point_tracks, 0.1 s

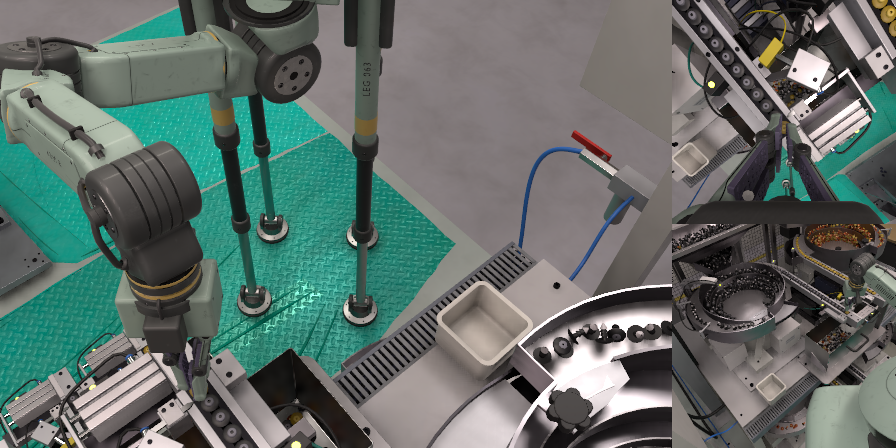R -150 156 696, 1 73 68, -100 2 -1, 5. Camera 1029, 0 -60 -80
0: (170.9, 297.7, 0.614)
1: (202.7, 372.8, 0.696)
2: (179.1, 373.3, 0.696)

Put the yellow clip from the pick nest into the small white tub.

0: (171.2, 298.2, 0.615)
1: (207.7, 373.2, 0.697)
2: (174.4, 373.7, 0.697)
